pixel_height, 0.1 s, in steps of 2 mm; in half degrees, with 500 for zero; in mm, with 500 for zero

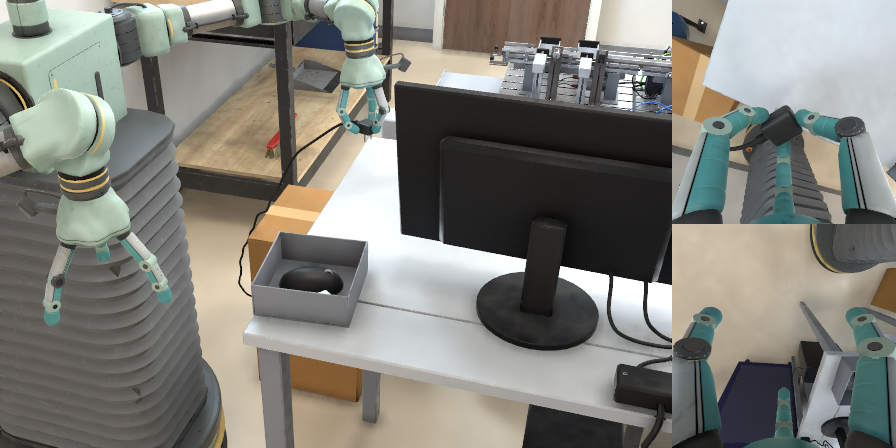R -314 634 866, 0 100 1, 68 -1 74, 142, tips 0 -82 147, 71 41 147, -71 41 147. L 58 712 1534, 10 99 -11, 67 -15 -72, 35, tips 0 23 146, 24 -15 146, -22 -13 146. Camera 1622, -1 53 85, 100 1 0

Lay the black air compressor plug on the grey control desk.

R106285494500500500500 L373131454500508500485t500489496i476510488m523509489
